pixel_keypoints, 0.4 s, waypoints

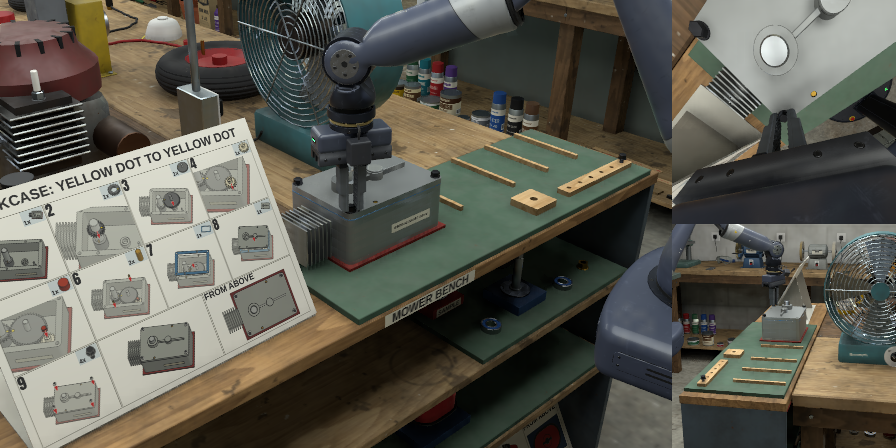R 23 -35 1170, 1 88 47, 95 -15 26, 12. Base. Camera 653, 0 -88 -48

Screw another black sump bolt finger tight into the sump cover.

R514354500505463507523467493 B500500500
